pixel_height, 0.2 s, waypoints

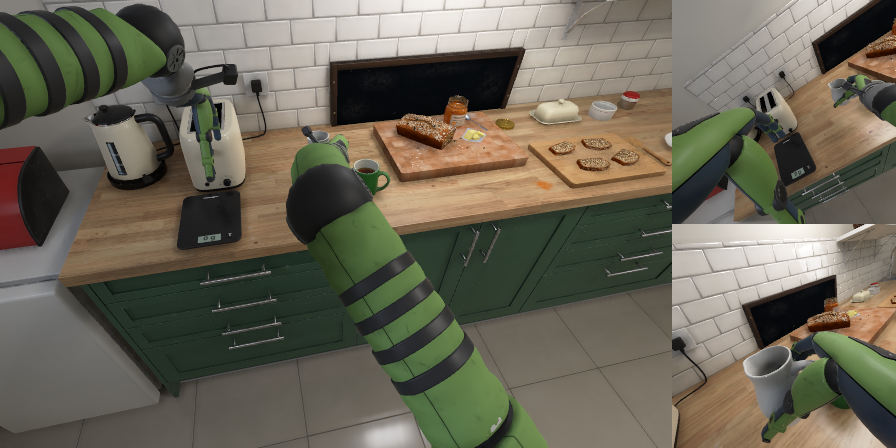R -50 578 868, -47 68 57, 68 -13 72, 71, tips 14 -4 148, 24 82 144, 6 83 144. L -229 368 561, 0 100 0, 21 0 -98, 118, tips 15 27 141, 23 -110 144, 6 -110 144. Camera 722, 0 70 71, 100 0 0

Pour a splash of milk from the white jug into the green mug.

R335162150494518495485t503525503i498476495m500487496 L211153354500500500500
